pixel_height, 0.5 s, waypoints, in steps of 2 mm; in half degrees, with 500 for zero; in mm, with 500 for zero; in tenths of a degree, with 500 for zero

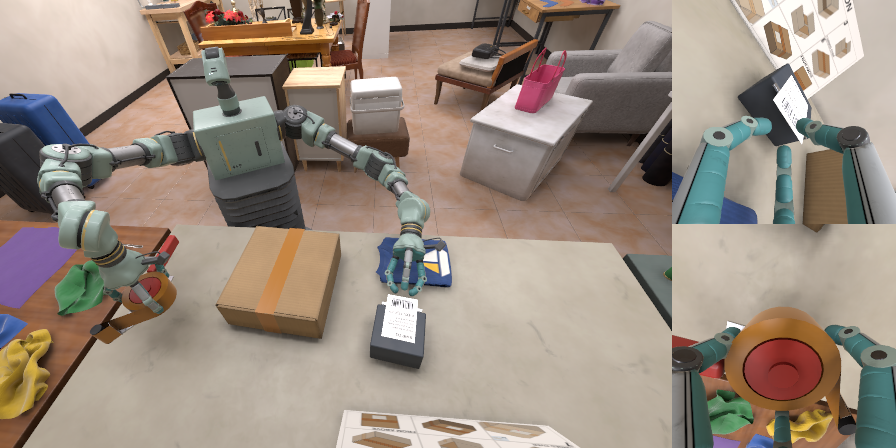R -514 622 401, 0 100 0, -29 0 -96, 100, tips 0 -59 147, 52 27 147, -51 26 146. L 131 686 432, -24 27 -93, -7 -96 -27, 32, tips 0 24 146, 21 -12 146, -21 -12 147. Base. Camera 1561, -5 71 70, 100 7 0

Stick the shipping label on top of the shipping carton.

R147293470500500500485t500532496i469477493m531475492 L402296438500500500501t500500500i500500500m500500500 B500500500
